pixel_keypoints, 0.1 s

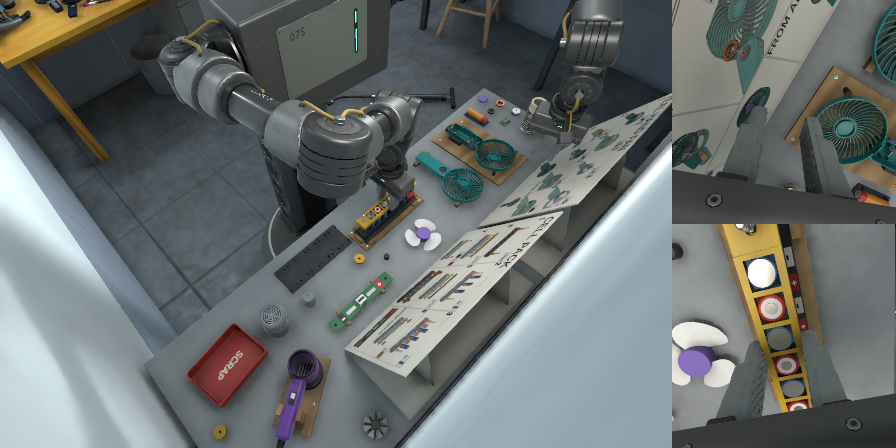R 126 -57 1022, 6 52 85, -68 -60 42, 28. L 492 -170 988, 6 52 85, -86 -41 31, 28. Base. Camera 924, -6 -52 -85

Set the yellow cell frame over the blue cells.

R553417501553467506547460495 L725335500 B500500500
